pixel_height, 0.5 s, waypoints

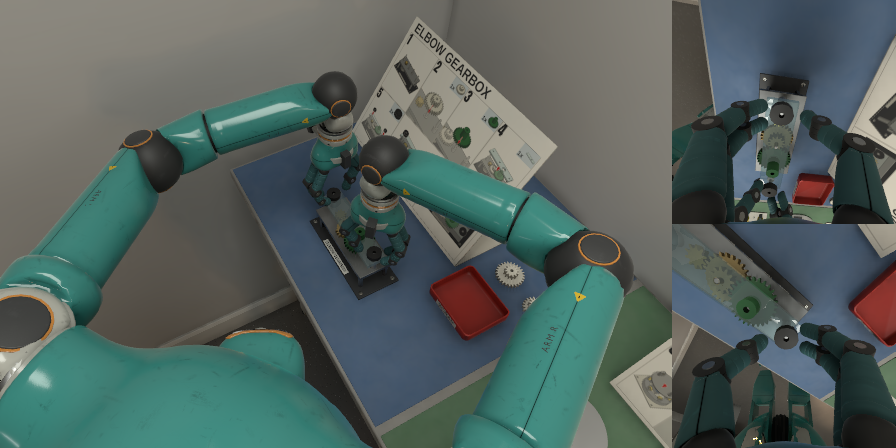R 59 788 509, -2 100 0, 94 2 -34, 35, tips 0 -26 145, 12 25 146, -12 25 146. L -9 788 648, -1 100 0, 83 1 55, 35, tips 0 27 145, 12 -26 146, -12 -26 146. Base. Camera 895, -1 81 58, 100 1 0

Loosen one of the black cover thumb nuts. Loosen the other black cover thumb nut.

R373249106498622500501t500500500i500500500m500501500 L334189107499622500501t500501500i500500500m500500500
